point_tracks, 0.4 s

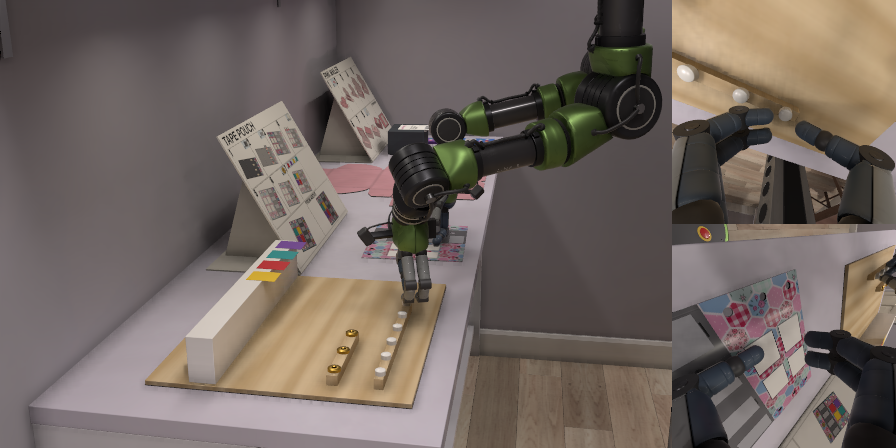R 196 32 1709, -23 89 -39, -28 -45 -85, 39, tips 0 -29 130, 12 28 130, -12 28 131. L 122 121 1385, 4 95 30, -13 -29 95, 22, tips 0 20 130, 12 -19 130, -12 -19 130. Base. Camera 562, -3 -96 -29
0: (443.0, 187.1, 1.756)
1: (434.8, 245.1, 1.734)
2: (429.3, 232.3, 1.684)
3: (0.000, -0.029, 0.130)
4: (0.012, 0.028, 0.130)
5: (-0.012, 0.028, 0.131)
10: (408.7, 226.8, 1.349)
11: (406.8, 291.8, 1.405)
12: (412.1, 301.3, 1.365)
13: (0.000, 0.020, 0.130)
14: (0.012, -0.019, 0.130)
15: (-0.012, -0.019, 0.130)
base: (0.000, 0.000, 0.000)

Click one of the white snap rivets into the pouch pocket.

0: (442.9, 190.0, 1.760)
1: (435.4, 249.3, 1.742)
2: (428.7, 233.2, 1.680)
3: (0.000, -0.044, 0.133)
10: (408.5, 233.1, 1.353)
11: (406.6, 297.8, 1.408)
12: (411.8, 307.4, 1.369)
14: (0.012, -0.018, 0.130)
15: (-0.012, -0.020, 0.130)
